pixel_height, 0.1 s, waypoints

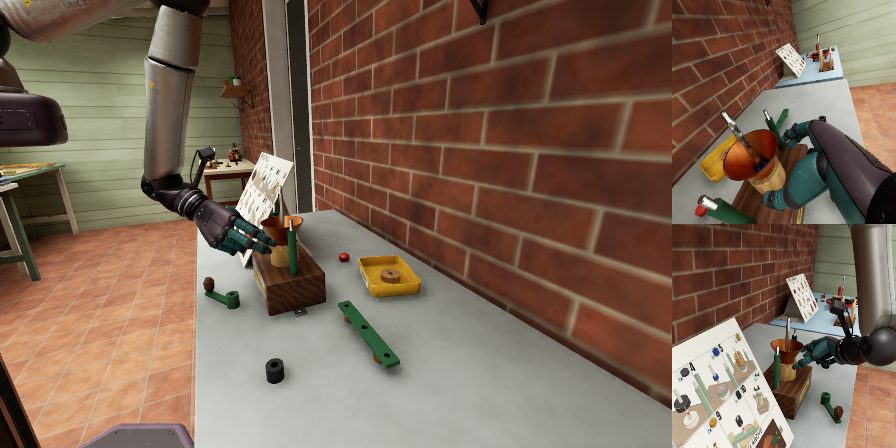R -155 217 585, 73 60 32, 40 -1 -91, 75, tips 15 2 124, 24 92 126, 7 91 126, -10 40 66, -21 39 59. Base. Camera 348, 0 31 95, 100 2 0

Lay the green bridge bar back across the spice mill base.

R250232155495484508483t500512500i500489500m500488500r500500500l500500501 B500501500
